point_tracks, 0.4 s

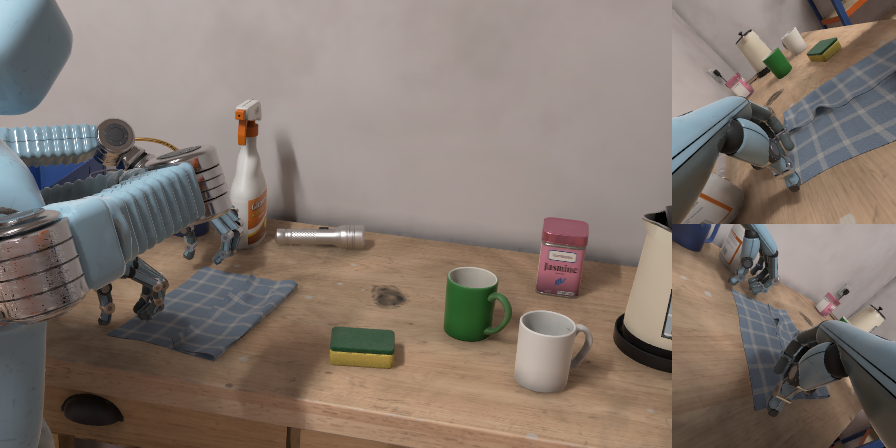R -324 133 1528, 0 92 40, 87 -20 46, 38, tips 16 62 127, 25 117 127, 6 117 127, -11 118 122, -28 120 106. L -229 49 1741, 1 93 37, -97 -8 22, 37, tips 16 -63 128, 24 -116 127, 7 -116 127, -11 -116 123, -28 -119 106. Camera 1643, 5 -92 -38
0: (114.3, 238.5, 1.480)
1: (102.7, 315.2, 1.515)
2: (139.8, 305.9, 1.541)
3: (0.016, 0.062, 0.127)
4: (0.025, 0.117, 0.127)
5: (0.006, 0.117, 0.127)
6: (-0.011, 0.118, 0.122)
7: (-0.028, 0.120, 0.106)
10: (198.4, 186.0, 1.697)
11: (187.2, 250.1, 1.748)
12: (218.1, 252.9, 1.735)
13: (0.016, -0.063, 0.128)
14: (0.024, -0.116, 0.127)
15: (0.007, -0.116, 0.127)
16: (-0.011, -0.116, 0.123)
17: (-0.028, -0.119, 0.106)

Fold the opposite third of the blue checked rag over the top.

0: (113.3, 253.6, 1.493)
1: (102.1, 329.2, 1.529)
2: (138.5, 319.3, 1.556)
4: (0.025, 0.116, 0.127)
6: (-0.011, 0.117, 0.122)
7: (-0.028, 0.121, 0.106)
10: (198.8, 200.0, 1.707)
11: (187.9, 262.9, 1.759)
12: (218.2, 266.3, 1.744)
13: (0.016, -0.063, 0.127)
15: (0.007, -0.115, 0.128)
16: (-0.011, -0.116, 0.122)
17: (-0.027, -0.119, 0.107)
